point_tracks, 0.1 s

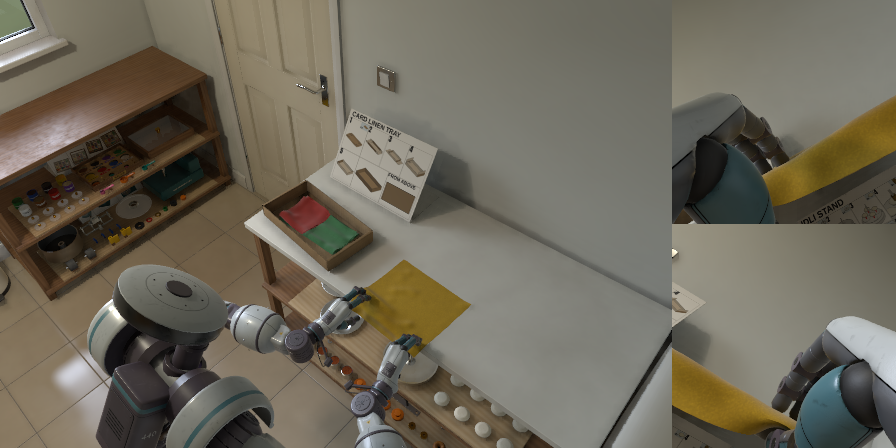R 233 381 1717, 59 -18 79, 24 -89 -39, 18, tips 21 38 153, 30 76 154, 6 76 155. L 82 284 1858, 65 -7 75, -33 87 37, 69, tips 21 -13 153, 30 -103 155, 6 -103 154. Base. Camera 2293, -6 -71 -71
0: (390.3, 359.8, 1.623)
1: (408.0, 350.0, 1.725)
2: (411.5, 340.2, 1.710)
3: (0.021, 0.038, 0.153)
4: (0.030, 0.076, 0.154)
5: (0.006, 0.076, 0.155)
10: (336.2, 313.8, 1.767)
11: (354.8, 317.6, 1.874)
12: (364.0, 296.1, 1.842)
13: (0.021, -0.013, 0.153)
14: (0.030, -0.103, 0.155)
15: (0.006, -0.103, 0.154)
base: (0.000, 0.000, 0.000)

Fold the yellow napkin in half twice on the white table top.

0: (390.5, 359.9, 1.624)
1: (408.1, 350.1, 1.726)
2: (411.6, 340.7, 1.712)
3: (0.022, 0.039, 0.152)
4: (0.030, 0.075, 0.154)
5: (0.006, 0.075, 0.154)
10: (336.2, 314.9, 1.771)
11: (355.6, 317.4, 1.877)
12: (364.0, 296.4, 1.843)
13: (0.021, -0.014, 0.153)
14: (0.030, -0.102, 0.155)
15: (0.006, -0.101, 0.154)
